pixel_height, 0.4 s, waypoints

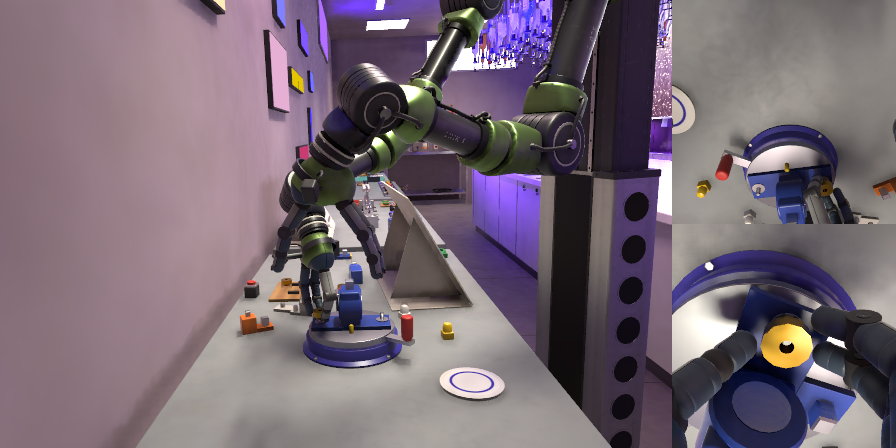R -45 337 927, 1 100 0, -43 0 90, 32, tips 0 -25 145, 12 24 147, -12 24 146. L -20 182 683, 0 100 0, -96 0 28, 126, tips 0 75 145, 12 -74 147, -12 -74 147. Base. Camera 415, -1 18 98, 100 4 0

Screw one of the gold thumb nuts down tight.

R319309077500500500476t500507500i500491500m500497500 L326263233500500500500 B500500500
